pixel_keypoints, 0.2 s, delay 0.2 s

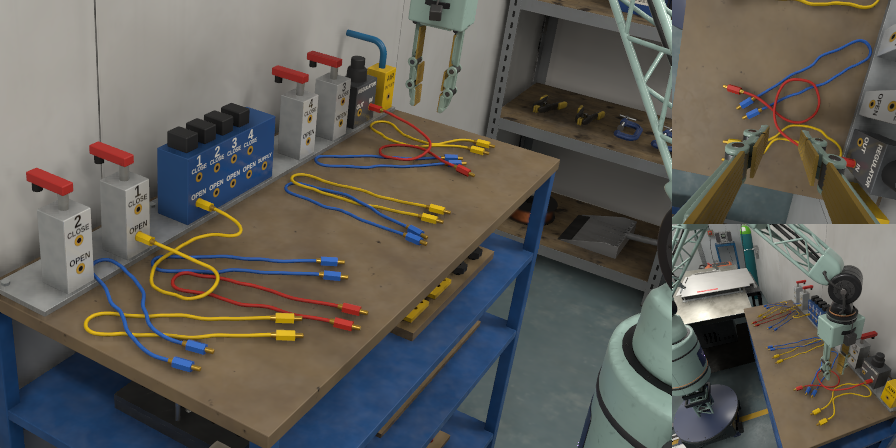R 200 -272 1967, -9 87 49, -89 -29 35, 49. Base. Camera 823, 9 -87 -48

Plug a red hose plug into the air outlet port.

R615241483615333475598314491 B500500500
